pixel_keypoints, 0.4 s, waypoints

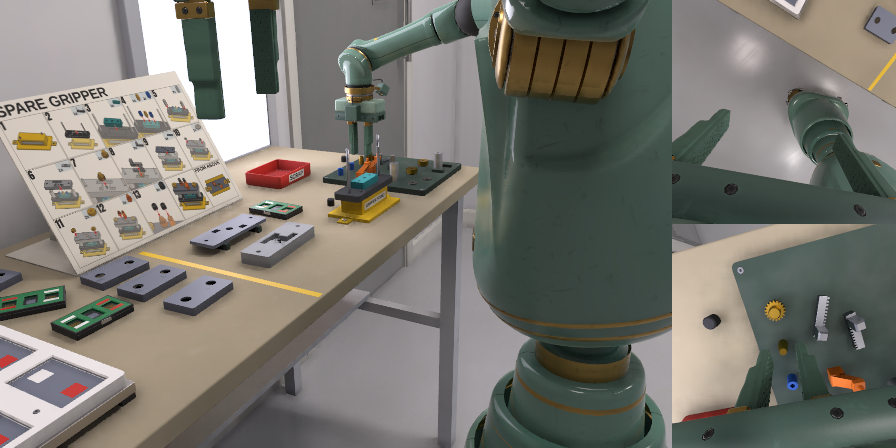R 60 -178 1492, 4 93 35, 86 15 -49, 25. L -80 -113 526, 4 93 35, 26 -35 90, 110. Base. Camera 400, -4 -93 -35

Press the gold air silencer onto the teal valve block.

R523326505516400505532402505 L390105500 B500500500
